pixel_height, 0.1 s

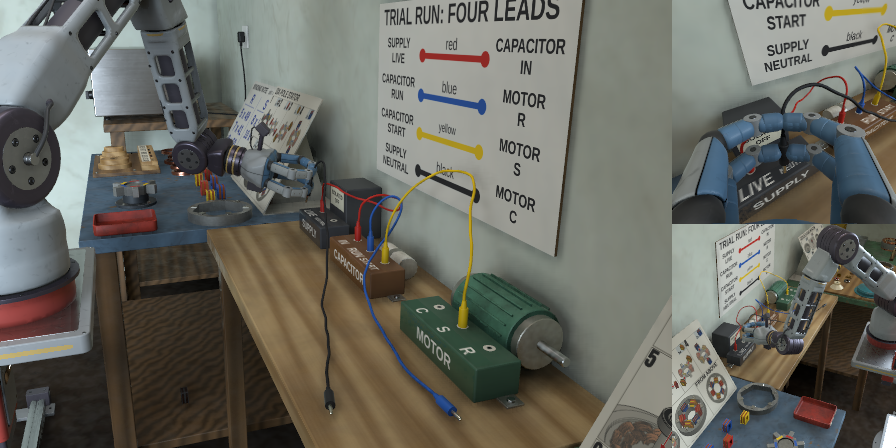R -41 277 1203, 97 22 -12, -15 8 -99, 0, tips 19 -6 129, 18 5 130, -18 9 128, -18 -11 129. Base. Camera 404, 0 29 96, 100 0 0

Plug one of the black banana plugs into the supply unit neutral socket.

R327182123493485483500t500518486i500472475m500473480r500528479
